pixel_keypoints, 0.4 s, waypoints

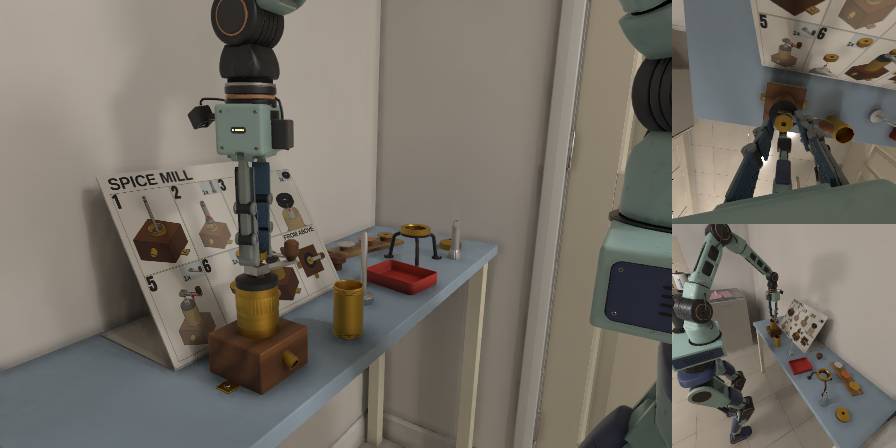R -108 27 625, -1 97 23, 16 -23 96, 39. Base. Camera 357, 1 -97 -23

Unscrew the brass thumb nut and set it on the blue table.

R416395500414535514424522487 B500500500
